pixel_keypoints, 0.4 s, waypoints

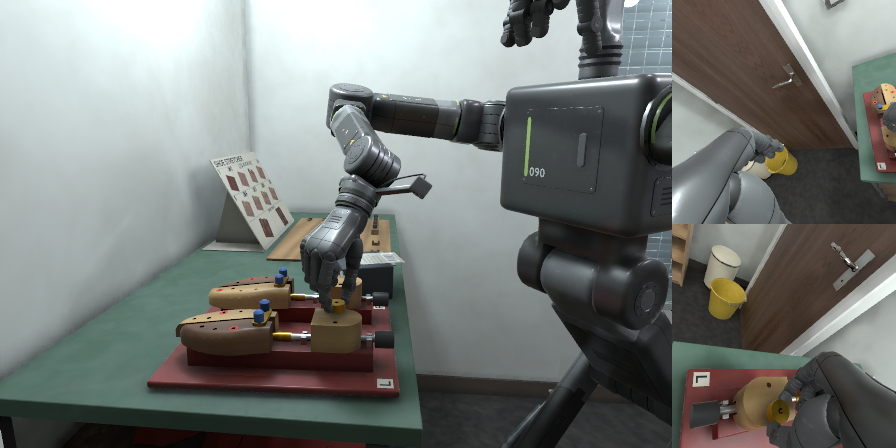R 2 114 663, 0 97 22, -65 17 -74, 12, tips 15 28 125, 15 67 125, 7 43 74, -10 40 66, -22 39 60. L 217 -183 434, 0 98 22, 88 -10 46, 96, tips 15 12 123, 21 -106 124, 4 -106 125, -13 -107 122, -28 -104 102. Base. Camera 361, 0 -98 -22

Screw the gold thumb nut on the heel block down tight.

R500496499507612481494612518t502517495i502484495m500500496r500500496l501500496 L733087499 B500500500
